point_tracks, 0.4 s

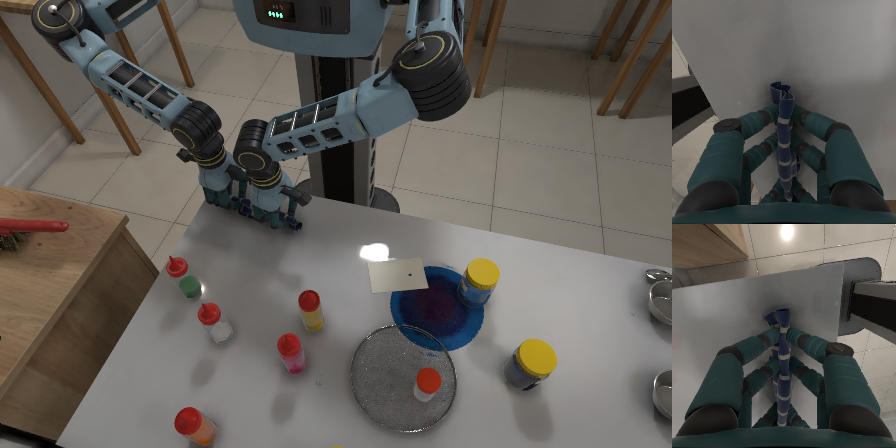R -231 -57 935, 8 53 84, 40 -79 46, 1, tips 19 -9 131, 19 8 130, -19 9 130, -19 -8 130. L -119 -16 898, 7 52 85, -49 76 -43, 0, tips 19 8 130, 19 -8 130, -19 -8 130, -19 9 130. Base. Camera 735, -4 -59 -80
0: (213.6, 162.0, 0.834)
1: (228.7, 201.0, 0.930)
2: (233.5, 193.7, 0.940)
3: (0.019, -0.009, 0.131)
4: (0.019, 0.008, 0.130)
5: (-0.019, 0.009, 0.130)
6: (-0.019, -0.008, 0.130)
10: (267.6, 181.2, 0.797)
11: (276.7, 219.0, 0.894)
12: (282.0, 211.8, 0.903)
13: (0.019, 0.008, 0.130)
14: (0.019, -0.008, 0.130)
15: (-0.019, -0.008, 0.130)
16: (-0.019, 0.009, 0.130)
base: (0.000, 0.000, 0.000)

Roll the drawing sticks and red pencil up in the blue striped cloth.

0: (212.8, 162.0, 0.831)
1: (221.5, 210.8, 0.914)
2: (239.1, 184.6, 0.949)
3: (0.019, -0.035, 0.132)
4: (0.019, 0.036, 0.131)
5: (-0.019, 0.036, 0.131)
6: (-0.019, -0.036, 0.131)
10: (266.7, 181.4, 0.794)
11: (268.6, 229.4, 0.880)
12: (288.2, 202.4, 0.912)
13: (0.019, 0.036, 0.131)
14: (0.019, -0.036, 0.131)
15: (-0.019, -0.036, 0.131)
16: (-0.019, 0.036, 0.131)
